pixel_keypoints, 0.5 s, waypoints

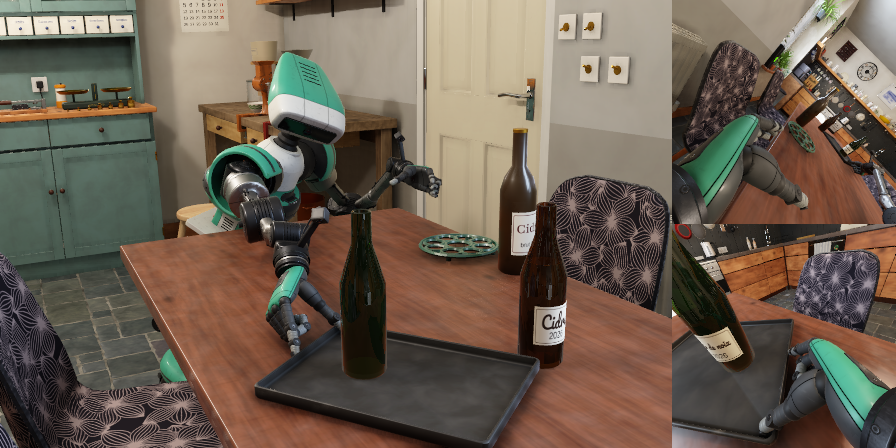R -26 185 1158, 58 77 -25, -61 21 -76, 74, tips 16 -13 123, 15 110 122, 6 43 74, -10 40 66, -21 39 59. L 215 -115 1994, -38 37 -85, -92 -4 39, 96, tips 15 12 123, 21 -106 124, 4 -106 125, -13 -107 122, -28 -104 102. Camera 1238, -3 -97 -25

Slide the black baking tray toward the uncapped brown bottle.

R451586500508658505484683510t479499496i508490504m500500500r500500500l500500499 L587418500556436500596438500
